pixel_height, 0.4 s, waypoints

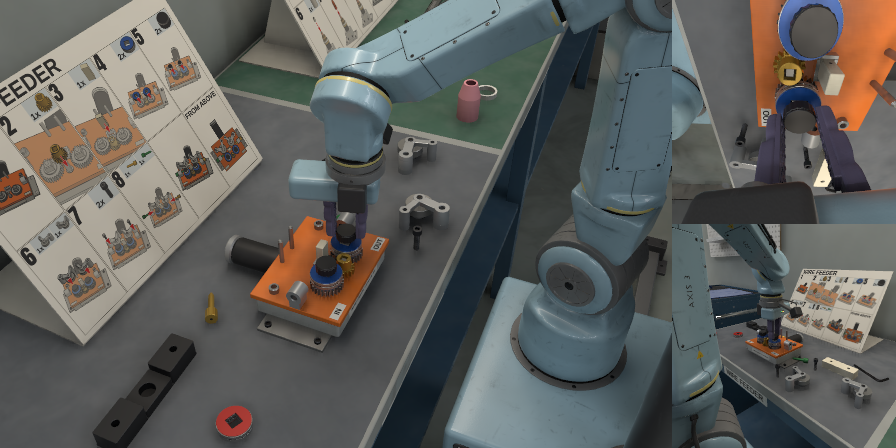R 9 610 687, 0 100 0, -99 0 14, 25. Camera 698, -2 66 75, 100 3 0

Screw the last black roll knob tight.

R352231087500581500491
